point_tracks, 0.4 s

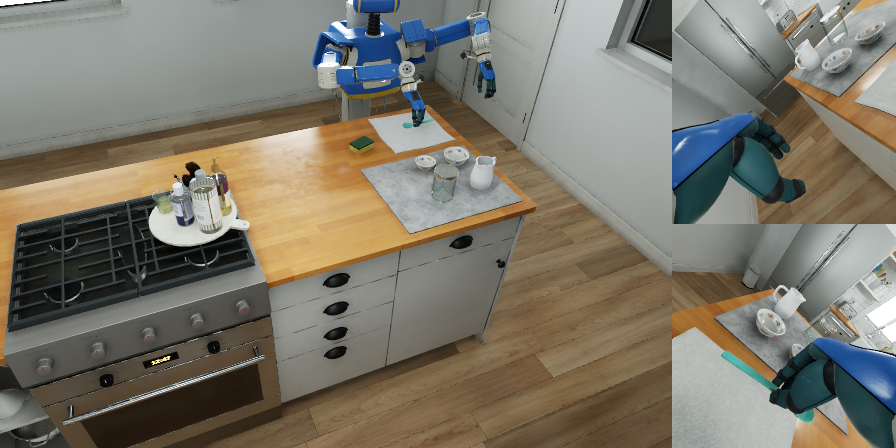R 347 -438 2199, 0 76 66, 38 60 -70, 4, tips 15 36 125, 21 54 126, 4 56 125. L 675 -600 2324, 0 76 65, -36 -60 71, 44, tips 15 -17 124, 21 -76 125, 4 -76 125. Base. Camera 2147, 1 -75 -67
0: (418.2, 96.2, 2.120)
1: (413.9, 120.4, 2.207)
2: (416.7, 123.0, 2.190)
3: (0.015, 0.036, 0.125)
4: (0.021, 0.054, 0.126)
5: (0.004, 0.056, 0.125)
10: (487.8, 66.6, 2.246)
11: (478.8, 88.9, 2.347)
12: (486.7, 94.8, 2.301)
13: (0.015, -0.017, 0.124)
14: (0.021, -0.076, 0.125)
15: (0.004, -0.076, 0.125)
base: (0.000, 0.000, 0.000)

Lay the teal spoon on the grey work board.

0: (408.2, 107.5, 2.046)
1: (404.5, 132.4, 2.132)
2: (406.8, 134.7, 2.118)
3: (0.016, 0.051, 0.120)
4: (0.020, 0.045, 0.123)
5: (0.004, 0.053, 0.124)
10: (487.8, 66.6, 2.247)
11: (478.9, 89.0, 2.347)
12: (486.8, 94.8, 2.302)
13: (0.016, -0.017, 0.124)
